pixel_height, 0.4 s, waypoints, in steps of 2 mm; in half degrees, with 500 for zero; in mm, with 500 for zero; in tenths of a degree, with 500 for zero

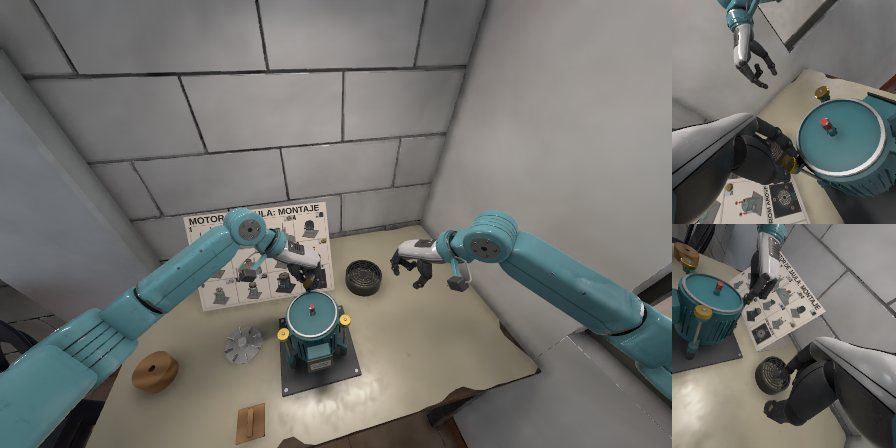R 172 445 341, -1 100 0, -69 0 73, 23, tips 15 20 124, 15 73 126, 6 43 74. L -74 476 349, 0 100 0, -97 0 -23, 0, tips 2 -39 124, 27 -58 125, 7 -44 70. Base. Camera 1432, 0 63 78, 100 0 0

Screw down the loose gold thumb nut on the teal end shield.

R406276493500500500499t500500500i500500500m500500500 L306282477500500500511t511510500i490491500m500500500 B500500500
